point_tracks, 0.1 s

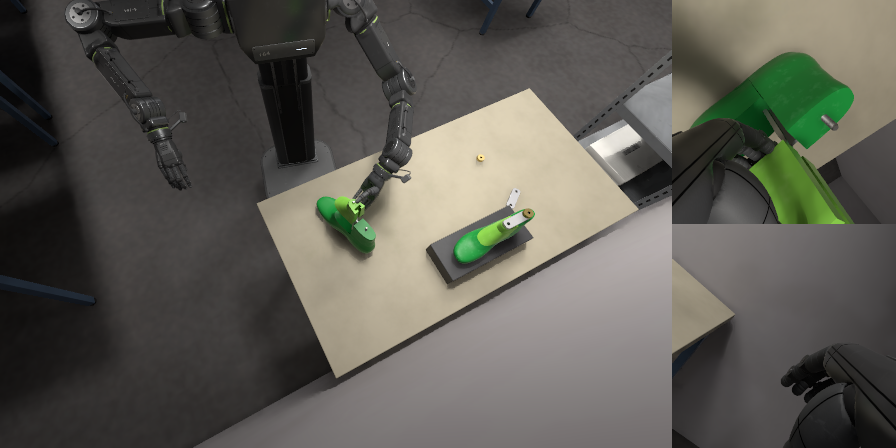R -450 -143 974, 12 63 76, 40 67 -62, 73, tips 12 -4 105, 17 81 106, 3 82 105, -11 82 102, -23 82 89. L 66 -54 1007, -71 63 -30, 1 -42 -91, 66, tips 13 -1 104, 18 -80 105, 3 -80 106, -10 -79 102, -23 -80 90. Base. Camera 1099, 3 -37 -93
0: (164.4, 142.5, 0.883)
1: (183.4, 166.7, 1.003)
2: (186.9, 184.7, 0.946)
3: (0.012, -0.004, 0.105)
4: (0.017, 0.081, 0.106)
5: (0.003, 0.082, 0.105)
6: (-0.011, 0.082, 0.102)
7: (-0.023, 0.082, 0.089)
10: (382.3, 182.4, 1.042)
11: (357.4, 198.8, 0.967)
12: (355.4, 211.7, 1.046)
13: (0.013, -0.001, 0.104)
14: (0.018, -0.080, 0.105)
15: (0.003, -0.080, 0.106)
16: (-0.010, -0.079, 0.102)
17: (-0.023, -0.080, 0.090)
base: (0.000, 0.000, 0.000)

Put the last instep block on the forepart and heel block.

0: (164.4, 142.6, 0.883)
1: (183.4, 166.8, 1.003)
2: (186.9, 184.8, 0.946)
5: (0.003, 0.082, 0.106)
6: (-0.011, 0.081, 0.102)
10: (382.6, 185.1, 1.049)
11: (357.4, 202.1, 0.980)
12: (355.6, 212.8, 1.044)
13: (0.012, -0.027, 0.102)
14: (0.018, -0.067, 0.106)
15: (0.003, -0.075, 0.105)
16: (-0.011, -0.075, 0.102)
17: (-0.022, -0.078, 0.091)
